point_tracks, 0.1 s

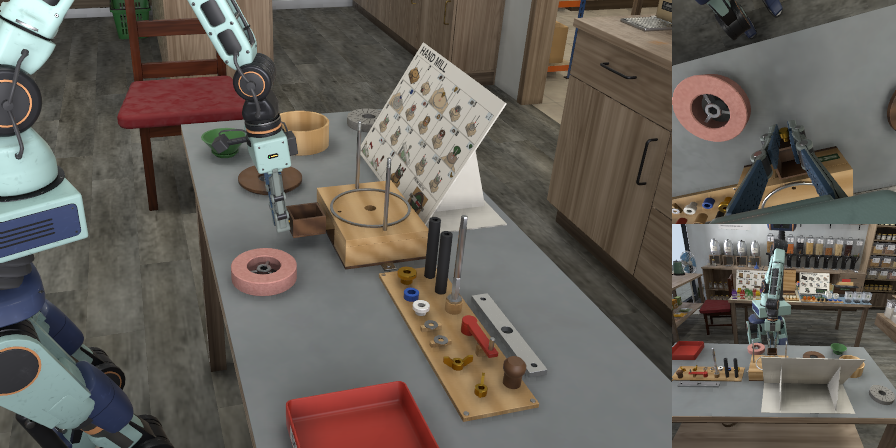R -106 -11 1369, 11 85 52, -29 -48 83, 16. Base. Camera 1521, 2 -87 -49
0: (269.1, 160.4, 1.306)
1: (281.4, 221.5, 1.354)
2: (277.0, 212.5, 1.384)
base: (0.000, 0.000, 0.000)

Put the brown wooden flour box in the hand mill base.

0: (273.4, 167.5, 1.307)
1: (284.9, 226.2, 1.361)
2: (282.6, 221.2, 1.378)
